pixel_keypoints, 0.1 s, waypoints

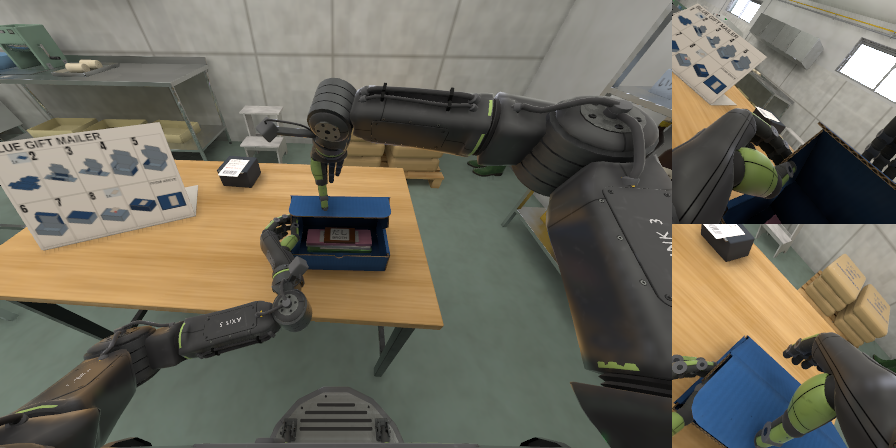R -32 -76 526, 0 77 64, -14 -63 76, 94, tips 15 -8 124, 21 101 125, 4 101 125, -13 102 122, -28 101 104. L -110 -7 564, 32 -60 73, 91 42 -6, 0, tips 17 -43 122, 20 -57 124, 5 -54 124, -12 -49 120, -28 -55 109. Base. Head 0 46. Camera 540, 0 -70 -72

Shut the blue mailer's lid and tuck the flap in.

R483373500488469507484433496t500500500i500500500m500500500r500500500l500499501 L430544503459498504452493504t500502500i502498500m500498500r500498500l500498500 B500500500 E502500
